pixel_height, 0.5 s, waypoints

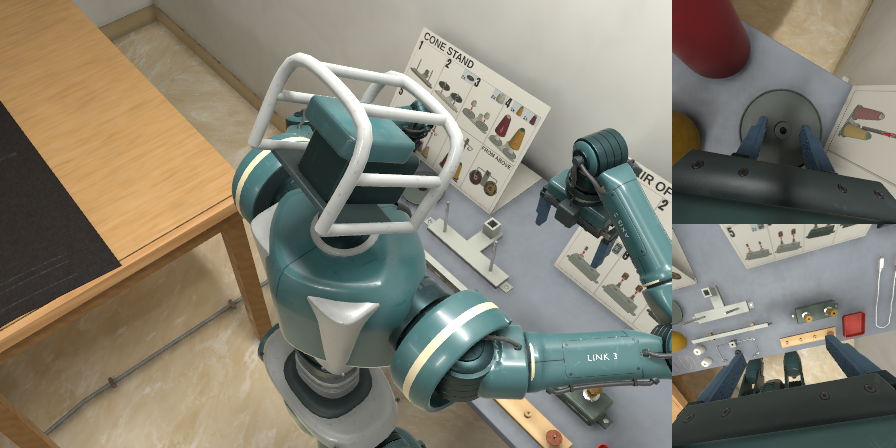R 346 913 682, 0 100 0, 61 0 -79, 110. L 65 1243 1227, -37 89 27, 58 0 81, 45. Base. Camera 1271, -5 78 63, 100 6 0

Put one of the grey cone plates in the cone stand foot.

R568238357 L388154028500501500467 B500500500
